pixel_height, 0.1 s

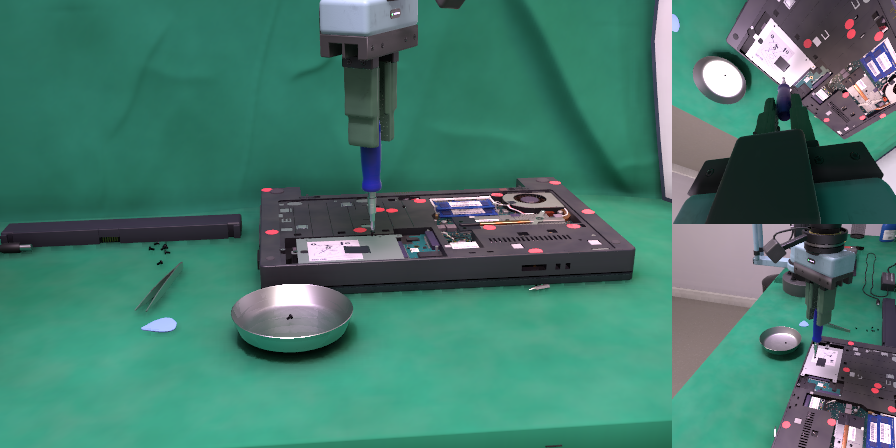R 30 180 748, 1 100 0, 53 -1 85, 19. Camera 337, -1 34 94, 100 2 0

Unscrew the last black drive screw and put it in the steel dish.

R351137157500554501491
